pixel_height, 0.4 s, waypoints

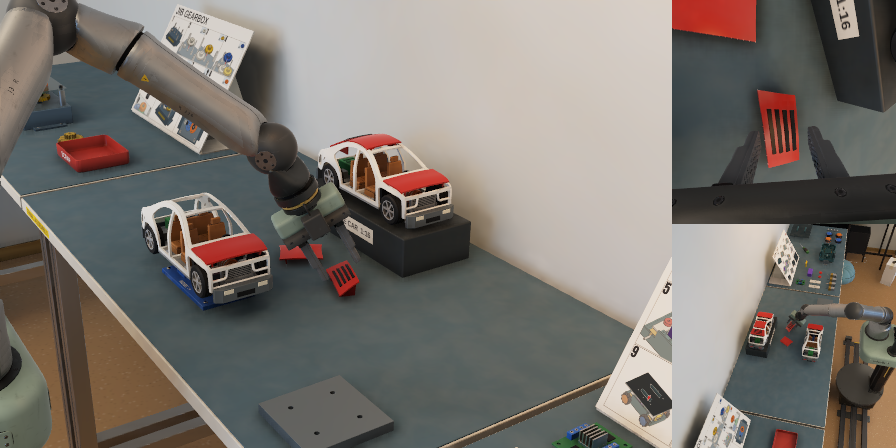R 5 626 1302, 44 89 10, 87 -46 21, 48. Base. Camera 671, 0 39 92, 100 0 0

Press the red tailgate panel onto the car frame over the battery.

R340271029500500500500 B500500500
